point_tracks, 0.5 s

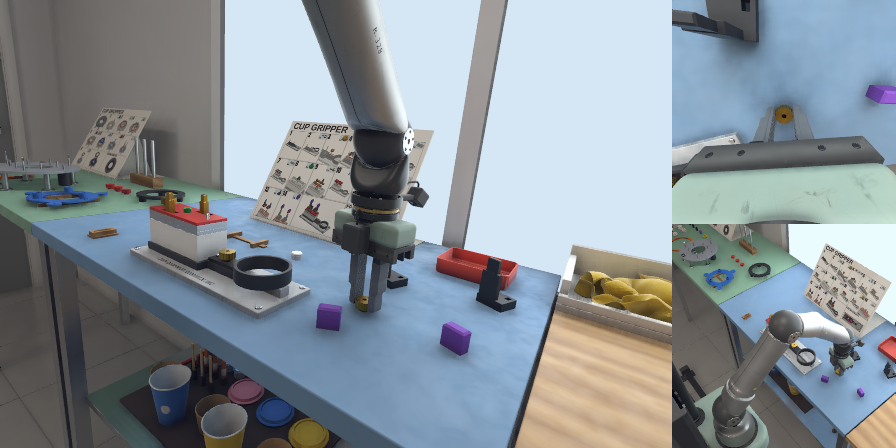R 42 106 519, -8 97 24, 69 23 -69, 24. Base. Camera 246, 8 -97 -25
0: (373.4, 216.0, 0.490)
1: (353.4, 291.4, 0.535)
2: (376.3, 302.9, 0.504)
base: (0.000, 0.000, 0.000)

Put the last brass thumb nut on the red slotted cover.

0: (359.2, 192.3, 0.490)
1: (345.2, 272.7, 0.525)
2: (357.2, 276.4, 0.515)
